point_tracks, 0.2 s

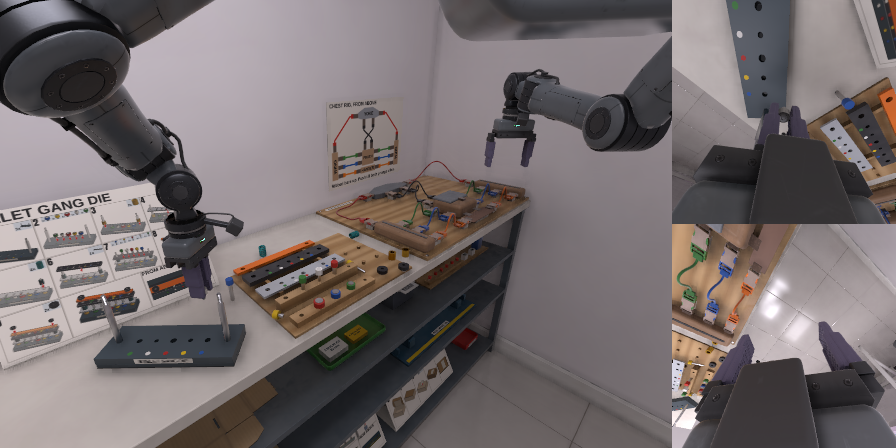R 506 -183 971, 2 92 40, 100 1 -8, 94. L -267 127 647, 2 91 41, 16 -40 90, 16. Base. Camera 490, -2 -92 -40
0: (513.4, 119.1, 0.922)
1: (485.6, 161.3, 0.975)
2: (525.4, 161.2, 0.966)
10: (187.6, 232.3, 0.598)
11: (204.8, 281.9, 0.663)
12: (195.0, 292.5, 0.630)
base: (0.000, 0.000, 0.000)

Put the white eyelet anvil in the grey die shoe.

10: (160.0, 238.2, 0.580)
11: (177.6, 290.9, 0.638)
12: (172.2, 297.2, 0.620)
